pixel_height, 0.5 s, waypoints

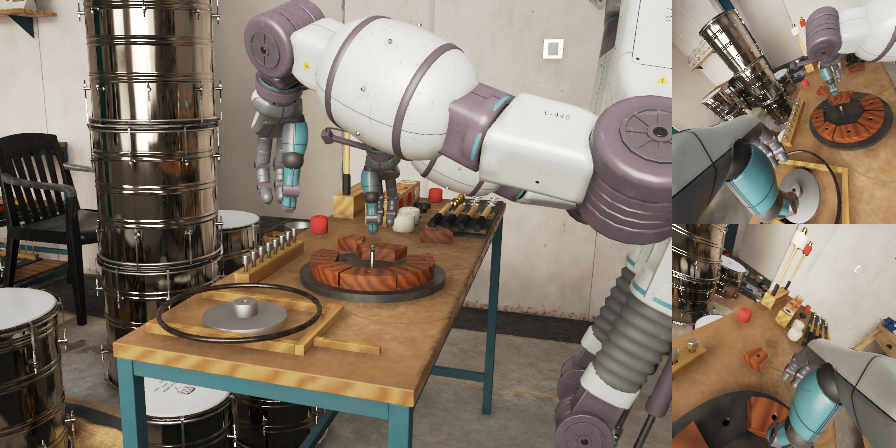R 90 296 1343, 0 100 -1, 29 1 96, 68, tips 21 14 153, 30 103 155, 5 102 154. L -80 175 971, 0 100 0, 33 0 -94, 50, tips 21 -23 153, 29 -93 154, 6 -93 154. Camera 390, 0 22 98, 100 -1 0

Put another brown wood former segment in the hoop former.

R356208099500518500501t500500500i500500500m500501500 L281194215500500500501t500500500i500501500m500500500
